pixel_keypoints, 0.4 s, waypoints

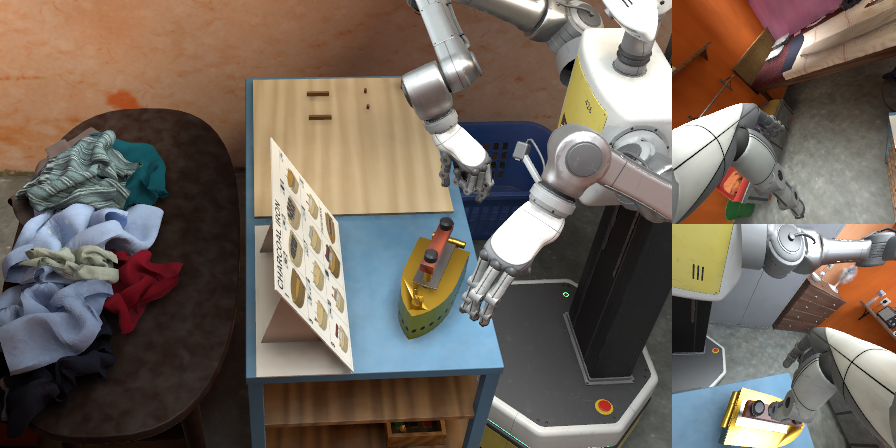R 254 -71 1748, -4 70 71, 80 45 -40, 38, tips 12 13 134, 17 88 135, 6 47 80, -11 44 71. L 238 93 1302, -3 71 71, 72 -48 51, 104, tips 9 10 133, 25 -112 135, 7 -113 135, -11 -113 131. Base. Camera 1446, 3 -71 -71

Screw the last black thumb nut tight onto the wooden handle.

R635375500612434501640455499t501500500i500500500m500500499r500500500 L672507500684561500632624500 B500500500
